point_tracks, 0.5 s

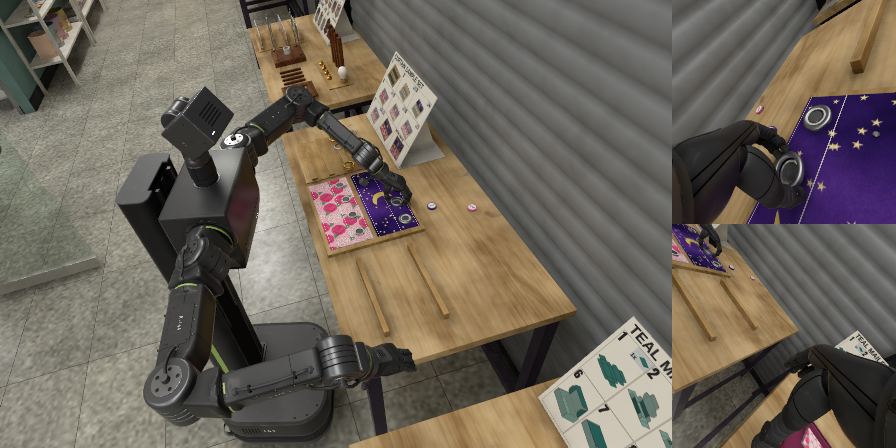R 100 303 919, 13 70 70, 84 -45 30, 81, tips 13 -10 103, 18 89 104, 3 89 105, -11 90 102, -24 88 86. L 210 -79 1543, 15 71 69, -95 -9 29, 42, tips 13 -12 105, 20 -67 105, 5 -67 106, -8 -34 53, -18 -34 48. Base. Camera 1065, -13 -71 -70
0: (380.3, 340.6, 0.835)
1: (363.5, 385.0, 0.903)
2: (403.2, 357.8, 0.934)
3: (0.013, -0.010, 0.103)
4: (0.018, 0.089, 0.104)
5: (0.003, 0.089, 0.105)
6: (-0.011, 0.090, 0.102)
7: (-0.024, 0.088, 0.086)
10: (394.1, 172.7, 1.460)
11: (387.1, 199.4, 1.552)
12: (405.0, 200.8, 1.534)
13: (0.013, -0.012, 0.105)
14: (0.020, -0.067, 0.105)
15: (0.005, -0.067, 0.106)
16: (-0.008, -0.034, 0.053)
17: (-0.018, -0.034, 0.048)
base: (0.000, 0.000, 0.000)

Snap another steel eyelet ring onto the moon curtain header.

0: (380.5, 340.5, 0.835)
1: (363.6, 384.9, 0.903)
2: (403.3, 357.8, 0.934)
10: (394.0, 172.8, 1.460)
11: (385.5, 199.4, 1.554)
12: (406.7, 201.0, 1.533)
13: (0.013, -0.005, 0.105)
14: (0.020, -0.071, 0.105)
15: (0.005, -0.072, 0.106)
